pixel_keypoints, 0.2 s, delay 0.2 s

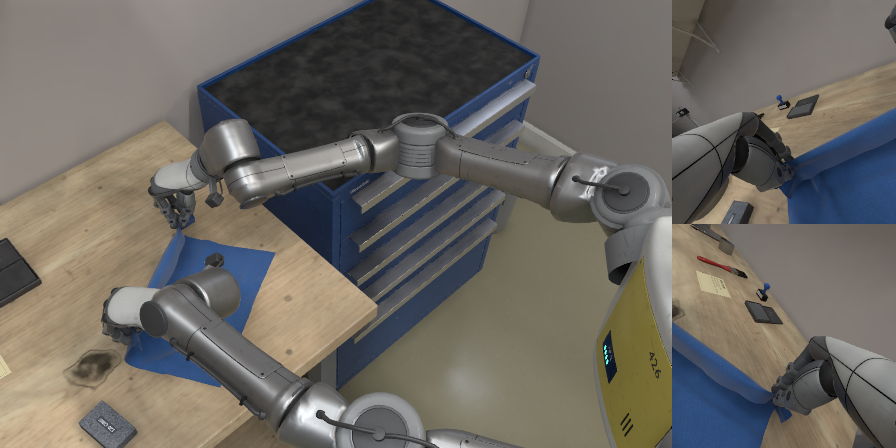R -297 -9 1296, -9 64 77, -98 -21 6, 0, tips 17 41 135, 25 52 135, 7 53 136, -11 51 131. L -337 169 1158, -25 52 81, 96 27 12, 0, tips 18 -45 134, 25 -59 135, 6 -58 136, -11 -53 131. Camera 1964, 1 -65 -76

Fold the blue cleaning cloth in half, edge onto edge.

R359432498372502496363499497t502518494i499494498m500495498r500501500 L309606496325660495313657497t501490497i499507497m500503498
